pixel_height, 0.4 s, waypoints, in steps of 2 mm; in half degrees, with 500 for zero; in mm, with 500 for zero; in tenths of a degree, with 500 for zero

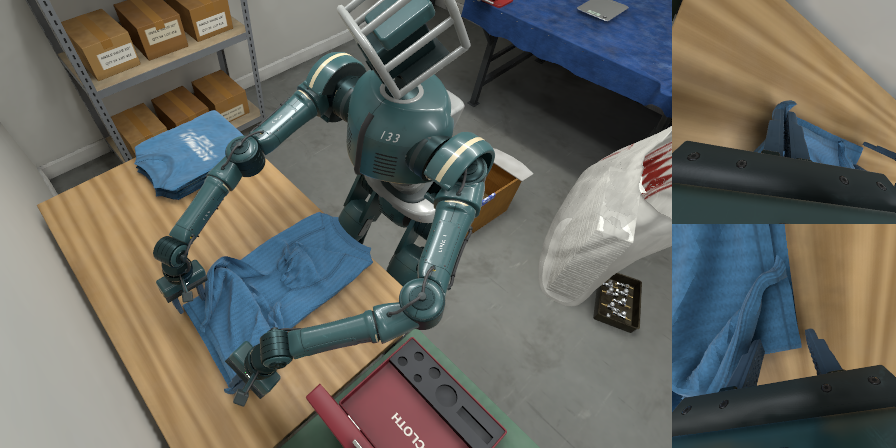R -391 1037 523, -2 99 -12, -75 -10 -65, 54. L -227 994 293, -53 85 -8, -70 -38 61, 4. Base. Camera 1871, 0 80 60, 100 0 0

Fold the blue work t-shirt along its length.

R194299414504500495500 L235383438500500500503 B500500500
